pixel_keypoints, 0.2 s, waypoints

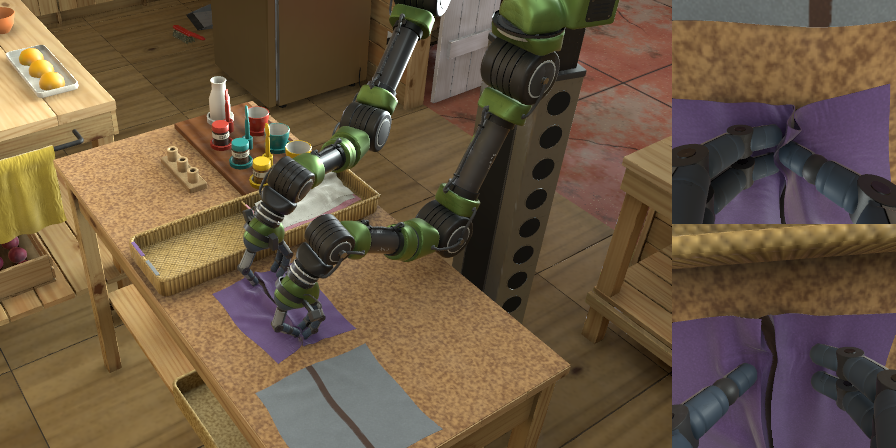R -152 109 1723, -2 78 63, 81 -36 47, 40, tips 0 -29 146, 12 28 147, -12 28 147. L -77 221 1618, -1 77 63, -91 27 -33, 0, tips 0 5 138, 12 -10 142, -12 -8 142. Base. Camera 1183, 3 -79 -61

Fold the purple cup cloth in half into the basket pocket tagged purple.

R427510500419580501440566499t500500500i500500500m500500500 L460598501457663501466658501t500500502i500503501m500501501 B500500500
